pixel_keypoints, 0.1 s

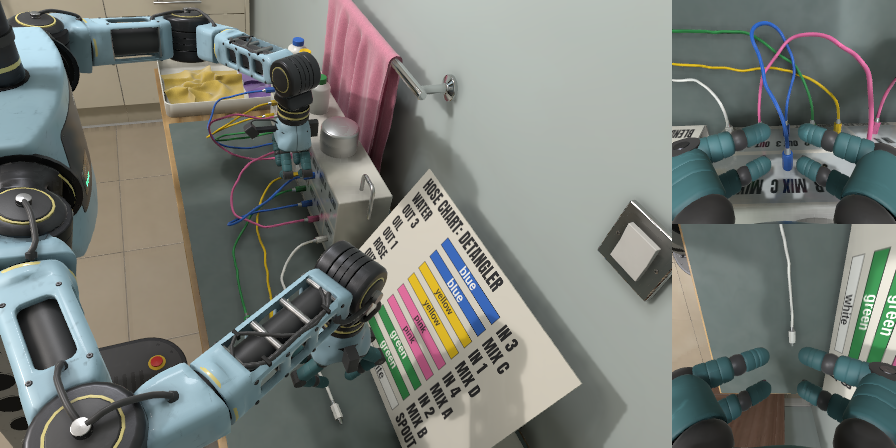R -7 219 752, -10 71 69, 94 -17 31, 24, tips 19 -20 109, 19 20 109, -19 20 109, -19 -20 109. L -93 -103 1042, -10 71 69, -27 -69 67, 23, tips 19 20 109, 19 -19 109, -19 -20 109, -19 20 110. Base. Camera 1590, 10 -71 -69

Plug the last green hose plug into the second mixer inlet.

R503651500t500500500i500501499m500500500r500499499 L453354483449419487452441481t500500500i500500500m500500500r500500500 B500500500
